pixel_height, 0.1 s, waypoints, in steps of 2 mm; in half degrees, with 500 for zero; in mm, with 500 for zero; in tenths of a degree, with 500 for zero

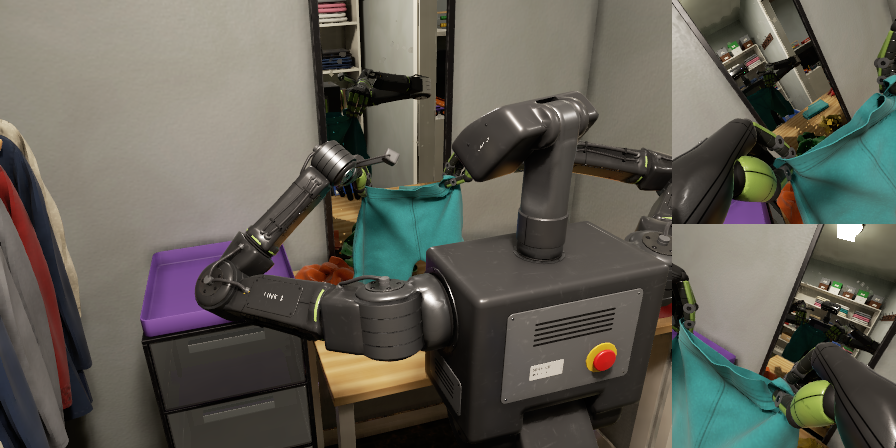R 235 393 1106, -53 81 26, -40 -51 76, 0, tips 19 48 121, 16 59 126, 3 51 124, -13 50 122, -28 51 109. L 35 391 1058, 19 89 41, -3 42 -91, 0, tips 18 -52 120, 29 -57 126, 3 -50 123, -12 -48 122, -28 -50 109. Base. Camera 1580, -2 40 92, 100 6 0

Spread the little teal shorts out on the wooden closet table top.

R448183593t501524486i504477491m502494496r500501500 L361194594t502480488i490521490m501504498r500499500l500499500 B500500500
